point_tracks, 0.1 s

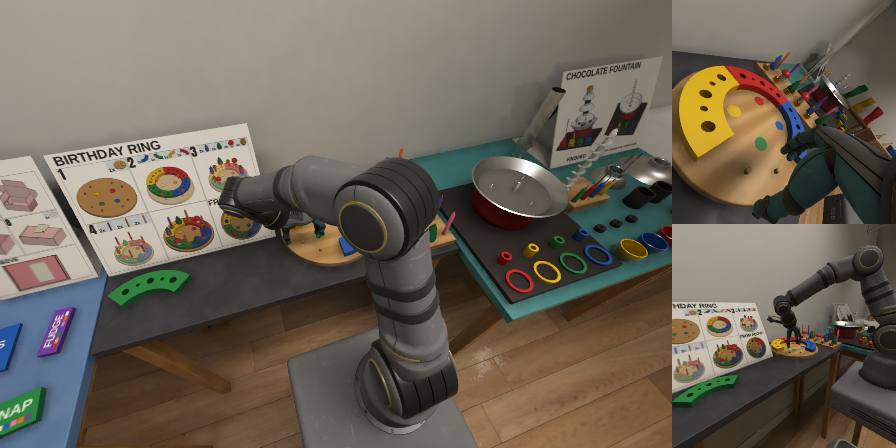R -82 31 675, 0 64 77, 93 -29 24, 62, tips 13 2 105, 17 76 106, 4 76 105. Base. Camera 616, 0 -63 -78
0: (296.7, 201.7, 0.582)
1: (286.1, 240.5, 0.665)
2: (317.6, 230.5, 0.684)
3: (0.013, 0.002, 0.105)
4: (0.017, 0.076, 0.106)
5: (0.004, 0.076, 0.105)
base: (0.000, 0.000, 0.000)

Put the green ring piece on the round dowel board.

0: (277.9, 205.4, 0.576)
1: (270.9, 246.6, 0.654)
2: (300.7, 231.6, 0.683)
3: (0.013, 0.001, 0.105)
4: (0.017, 0.077, 0.105)
